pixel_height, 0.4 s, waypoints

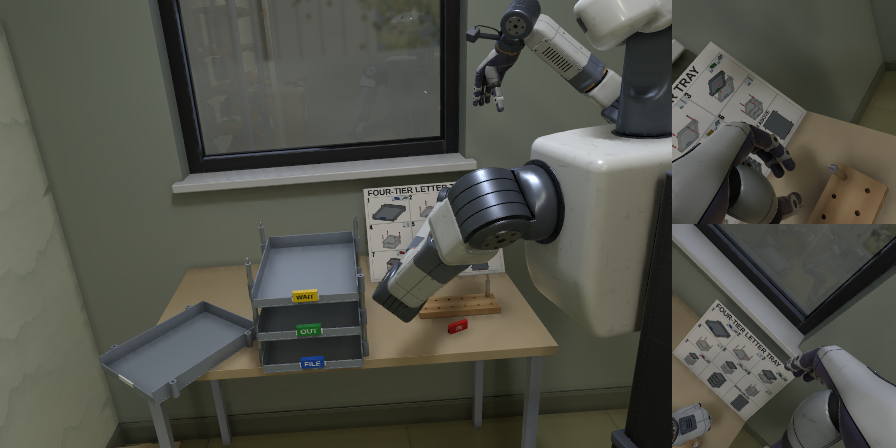R 363 208 1285, 0 100 0, -20 0 98, 96, tips 15 -12 123, 21 106 124, 4 106 125, -13 107 122, -28 104 102. L 324 611 1268, 2 100 4, -49 4 -87, 23, tips 15 -28 125, 24 -66 125, 6 -66 125, -10 -40 66, -21 -39 59. Base. Camera 761, -3 36 93, 100 8 0

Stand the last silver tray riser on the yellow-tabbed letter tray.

R487103553 L487269103501500499500t500500500i500500500m501499500r500500500l500501499 B500500500
